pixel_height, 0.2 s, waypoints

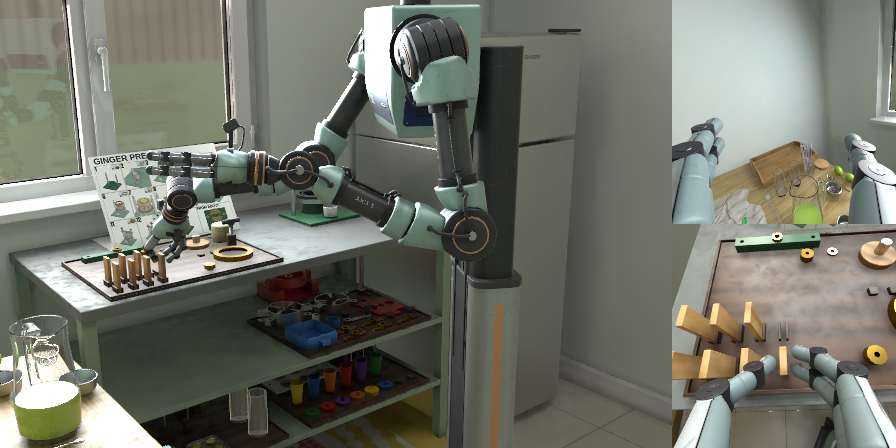R -448 572 1847, -35 82 46, 79 0 61, 16, tips 0 -17 145, 12 16 146, -12 16 147. L -301 231 1283, -99 -8 -10, -11 18 98, 126, tips 0 75 145, 12 -74 147, -12 -74 147. Base. Camera 650, 0 26 97, 100 1 0

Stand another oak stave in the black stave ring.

R161255078500500500492t500503500i500497500m500496500 L160162418500500500500 B500500500
